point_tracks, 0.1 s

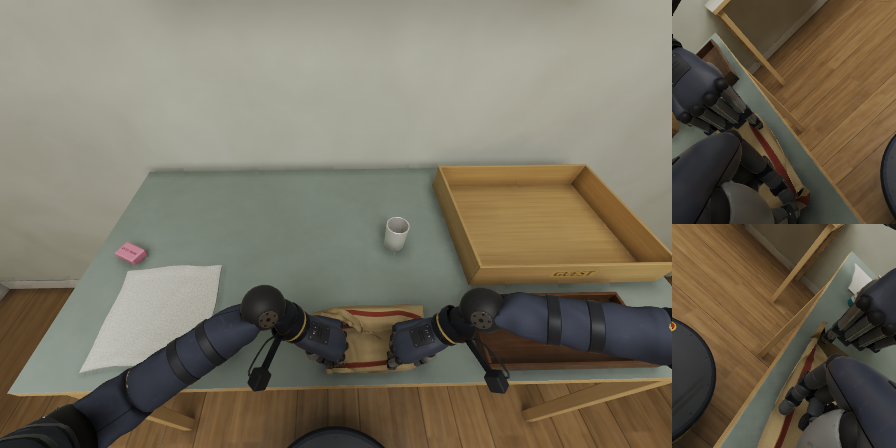R 147 296 609, 1 66 75, -99 11 -9, 22, tips 15 21 124, 15 73 125, 6 44 74, -10 40 66, -21 39 60. L -17 288 604, 1 66 75, -99 -9 10, 0, tips 15 -43 123, 16 -55 124, 7 -45 63, -10 -43 56, -22 -41 51. Base. Head 0 49. Camera 673, 0 -66 -75
0: (415.8, 343.0, 0.519)
1: (414.1, 361.3, 0.611)
2: (394.9, 364.4, 0.607)
3: (0.015, 0.021, 0.124)
4: (0.015, 0.073, 0.125)
5: (0.006, 0.044, 0.074)
6: (-0.010, 0.040, 0.066)
7: (-0.021, 0.039, 0.060)
10: (324.8, 339.8, 0.514)
11: (322.3, 359.6, 0.605)
12: (331.7, 360.9, 0.603)
13: (0.015, -0.043, 0.123)
14: (0.016, -0.055, 0.124)
15: (0.007, -0.045, 0.063)
16: (-0.010, -0.043, 0.056)
17: (-0.022, -0.041, 0.051)
base: (0.000, 0.000, 0.000)
head: (-0.001, 0.850)

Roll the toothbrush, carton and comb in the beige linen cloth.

0: (415.9, 343.4, 0.520)
1: (414.2, 361.5, 0.612)
2: (395.0, 364.6, 0.609)
3: (0.015, 0.022, 0.124)
5: (0.006, 0.044, 0.073)
13: (0.018, -0.059, 0.116)
14: (0.019, -0.040, 0.118)
15: (0.007, -0.044, 0.063)
16: (-0.011, -0.043, 0.055)
17: (-0.021, -0.041, 0.051)
base: (0.000, 0.000, 0.001)
